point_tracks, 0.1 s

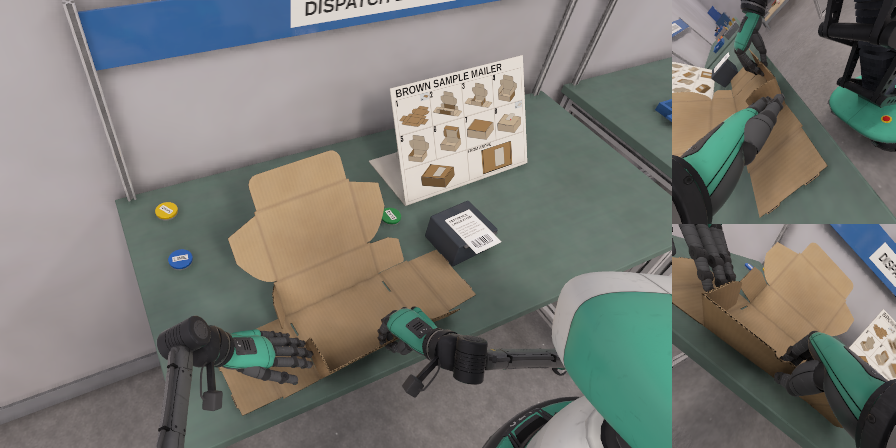R 105 238 1031, -23 47 85, -56 -78 28, 0, tips 16 41 124, 22 53 125, 4 52 124, -12 50 121, -27 50 109. L -146 293 960, -7 67 74, -93 23 -29, 29, tips 55 -104 74, 27 -143 97, 4 -152 103, -18 -145 97, -39 -120 89. Base. Camera 1834, 7 -67 -74
0: (408.5, 323.5, 0.929)
1: (390.4, 345.9, 1.028)
2: (384.6, 337.4, 1.034)
3: (0.016, 0.041, 0.124)
4: (0.022, 0.053, 0.125)
5: (0.004, 0.052, 0.124)
6: (-0.012, 0.050, 0.121)
7: (-0.027, 0.050, 0.109)
10: (253.8, 348.6, 0.871)
11: (244.2, 383.9, 0.953)
12: (269.5, 375.5, 0.967)
13: (0.055, -0.104, 0.074)
14: (0.027, -0.143, 0.097)
15: (0.004, -0.152, 0.103)
16: (-0.018, -0.145, 0.097)
17: (-0.039, -0.120, 0.089)
base: (0.000, 0.000, 0.000)

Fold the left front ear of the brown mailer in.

0: (407.3, 324.8, 0.934)
1: (389.9, 347.5, 1.033)
2: (384.0, 339.1, 1.039)
3: (0.018, 0.073, 0.107)
4: (0.019, 0.033, 0.115)
5: (0.005, 0.046, 0.121)
6: (-0.012, 0.047, 0.120)
10: (261.3, 344.0, 0.879)
11: (251.1, 379.2, 0.961)
12: (276.2, 371.4, 0.975)
14: (0.027, -0.144, 0.097)
15: (0.004, -0.153, 0.103)
17: (-0.039, -0.123, 0.085)
